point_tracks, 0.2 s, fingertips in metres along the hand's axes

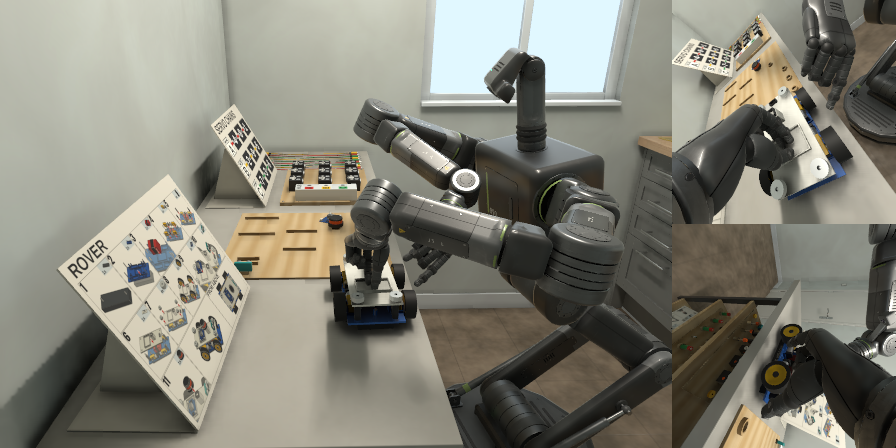R 167 97 1081, -72 66 21, 6 37 -93, 72, tips 15 -12 123, 15 106 123, 6 44 75, -10 40 66, -22 39 59. L 74 112 977, 0 92 39, 7 38 -92, 5, tips 15 -37 125, 24 -56 125, 6 -57 125, -10 -40 66, -21 -39 59. Base. Camera 551, 0 -93 -38
0: (455.0, 231.7, 1.055)
1: (407.8, 258.7, 1.124)
2: (416.6, 278.0, 1.038)
3 thumb: (0.015, -0.012, 0.123)
4 index: (0.015, 0.106, 0.123)
5 middle: (0.006, 0.044, 0.075)
6 ring: (-0.010, 0.040, 0.066)
7 little: (-0.022, 0.039, 0.059)
10: (374.8, 223.5, 0.930)
11: (373.7, 283.2, 0.965)
12: (371.9, 277.1, 0.988)
13 thumb: (0.015, -0.037, 0.125)
14 index: (0.024, -0.056, 0.125)
15 middle: (0.006, -0.057, 0.125)
16 ring: (-0.010, -0.040, 0.066)
17 little: (-0.021, -0.039, 0.059)
base: (0.000, 0.000, 0.000)

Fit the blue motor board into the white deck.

0: (452.3, 222.9, 1.050)
1: (407.5, 251.8, 1.117)
2: (411.9, 266.8, 1.048)
3 thumb: (0.015, 0.002, 0.125)
4 index: (0.015, 0.090, 0.125)
5 middle: (0.006, 0.044, 0.074)
7 little: (-0.021, 0.039, 0.059)
10: (374.8, 224.0, 0.930)
11: (373.9, 284.2, 0.964)
12: (371.8, 277.0, 0.990)
13 thumb: (0.014, -0.033, 0.126)
